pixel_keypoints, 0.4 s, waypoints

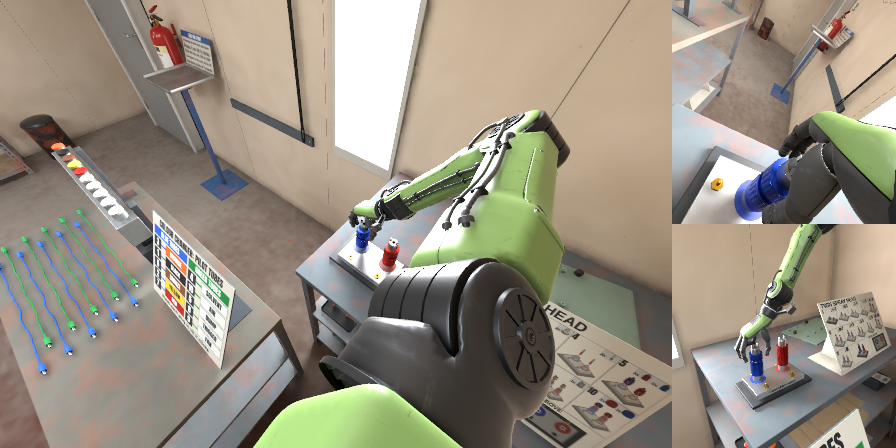R 88 19 847, 1 64 77, -63 -59 50, 61, tips 15 9 124, 23 85 125, 6 85 125, -10 40 66. Base. Head -52 50. Camera 1633, 0 -64 -77

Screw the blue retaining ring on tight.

R529472486540513508514500485t500500500i500500500m500500500r500500500 B500500500
